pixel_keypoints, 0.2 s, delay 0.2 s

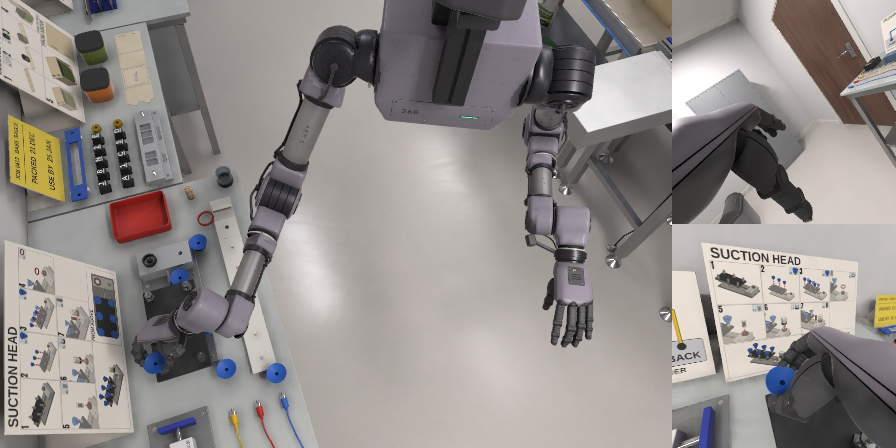R -397 306 1178, -16 82 54, -95 -28 16, 35, tips 15 22 124, 23 72 125, 5 71 125, -12 43 56, -28 40 50. L 476 216 1179, -7 86 50, 10 -49 87, 96, tips 15 12 123, 26 -105 124, 5 -106 125, -16 -106 122, -40 -102 103. Base. Camera 1306, 1 -50 -87

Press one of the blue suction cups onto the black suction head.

R319649507329712508313704506t503530490i499485496m500485495r500500500l500500500 L730579500 B500500500
